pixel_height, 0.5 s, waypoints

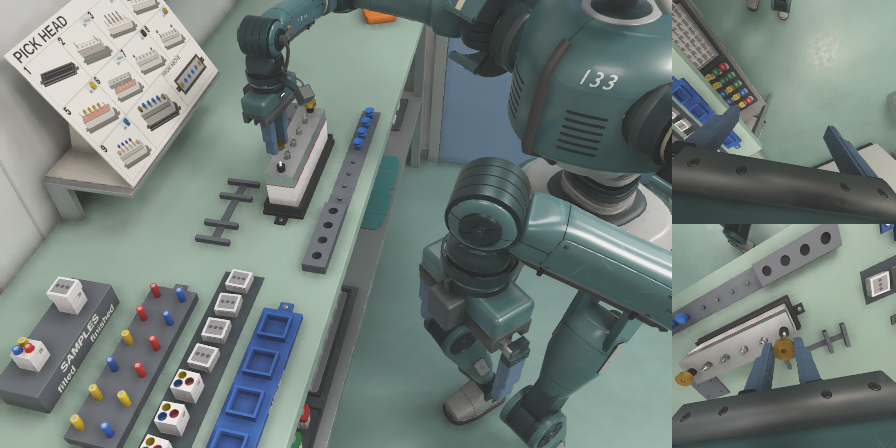R -145 666 889, 0 100 0, -45 0 -89, 26. L 107 557 368, 0 100 0, 51 0 -86, 110. Base. Camera 822, -4 70 71, 100 6 0

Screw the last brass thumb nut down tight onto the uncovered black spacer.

R276147143500500500489 B500500500
